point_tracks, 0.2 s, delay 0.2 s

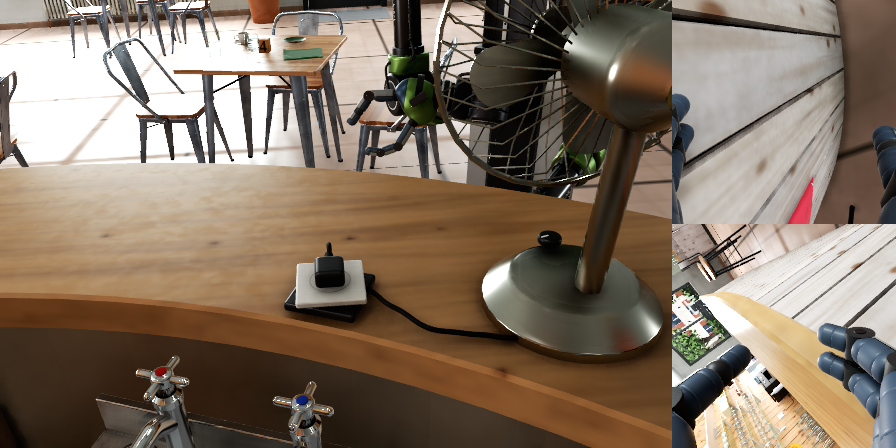R 53 -169 1101, -84 50 19, 52 85 6, 48, tips 0 -33 145, 12 32 147, -12 32 147. L 311 236 1139, -28 95 15, 62 6 78, 126, tips 0 75 145, 12 -74 147, -12 -74 147. Camera 1521, -5 -86 -51
0: (418.7, 98.7, 1.079)
1: (353.9, 117.7, 1.099)
2: (372.5, 148.7, 1.104)
3: (0.000, -0.033, 0.145)
4: (0.012, 0.032, 0.147)
5: (-0.012, 0.032, 0.147)
10: (514.6, 286.5, 1.121)
11: (509.1, 340.2, 1.196)
12: (478.4, 348.0, 1.082)
13: (0.000, 0.075, 0.145)
14: (0.012, -0.074, 0.147)
15: (-0.012, -0.074, 0.147)

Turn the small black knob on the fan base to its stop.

0: (470.8, 79.6, 0.976)
1: (398.3, 98.7, 0.978)
2: (419.7, 133.7, 0.973)
10: (514.7, 286.6, 1.121)
11: (509.2, 340.3, 1.196)
12: (478.5, 348.1, 1.082)
